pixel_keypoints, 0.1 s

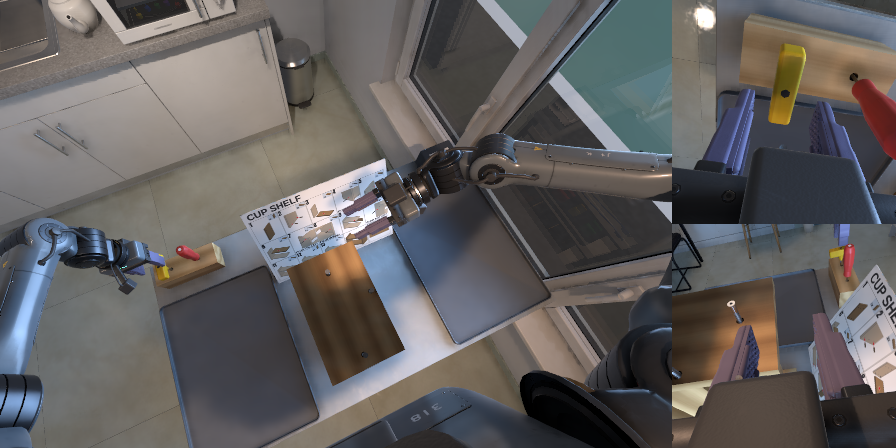R 41 -3 601, -86 47 20, -41 -86 30, 47. L -512 115 796, 3 31 95, 91 -40 10, 47. Base. Camera 962, 0 -33 -94

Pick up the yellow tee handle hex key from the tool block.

R570454500 L283547503327553503304568503 B500500500
